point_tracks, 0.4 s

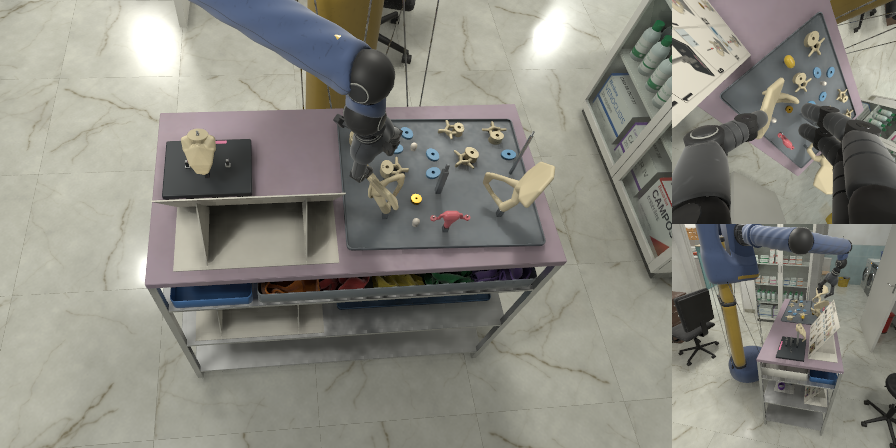R 92 -150 1266, 15 19 97, 58 -82 7, 42, tips 0 -33 176, 15 32 178, -15 32 179. Base. Camera 2159, 6 -50 -86
0: (370.6, 139.6, 1.149)
1: (367.3, 168.1, 1.264)
2: (382.9, 146.1, 1.268)
3: (0.000, -0.033, 0.176)
4: (0.015, 0.032, 0.178)
5: (-0.015, 0.032, 0.179)
base: (0.000, 0.000, 0.000)

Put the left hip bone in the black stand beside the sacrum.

0: (375.3, 170.7, 1.140)
1: (369.0, 190.2, 1.259)
2: (388.1, 170.2, 1.257)
3: (0.000, -0.033, 0.177)
base: (0.000, 0.000, -0.001)
